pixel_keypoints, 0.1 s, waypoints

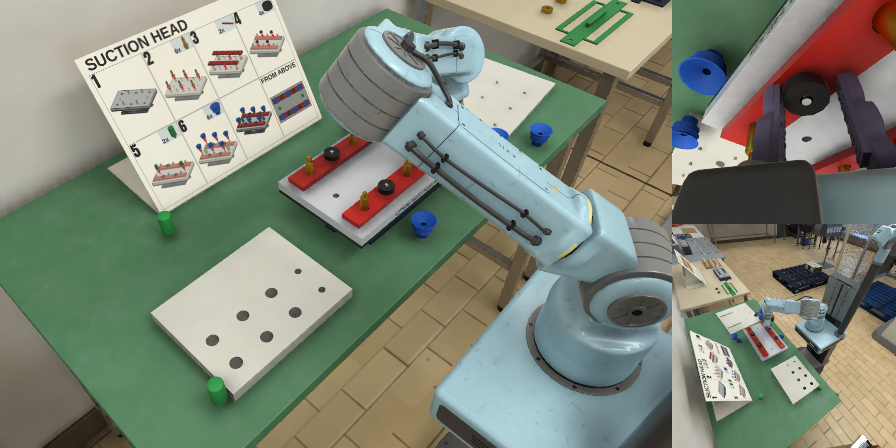R 179 -130 1031, -1 69 73, -98 12 -13, 35. Base. Camera 769, 0 -68 -73

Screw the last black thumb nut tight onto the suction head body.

R607307499613388499581394499 B500500500
